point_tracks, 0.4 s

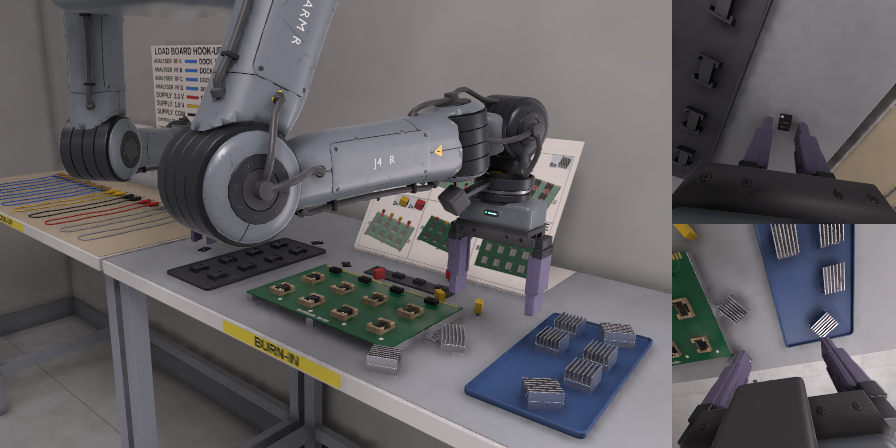R 200 86 753, -1 96 26, 74 19 -65, 94. L -286 27 1297, -1 96 27, -90 -12 41, 30. Base. Camera 403, 1 -96 -26
0: (501.3, 198.6, 0.721)
1: (454.1, 280.1, 0.790)
2: (536.4, 303.7, 0.716)
10: (200.5, 181.1, 1.265)
11: (194.0, 233.8, 1.308)
12: (212.8, 236.8, 1.287)
base: (0.000, 0.000, 0.000)

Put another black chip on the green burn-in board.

10: (200.1, 183.5, 1.266)
11: (193.6, 236.1, 1.309)
12: (212.4, 239.1, 1.288)
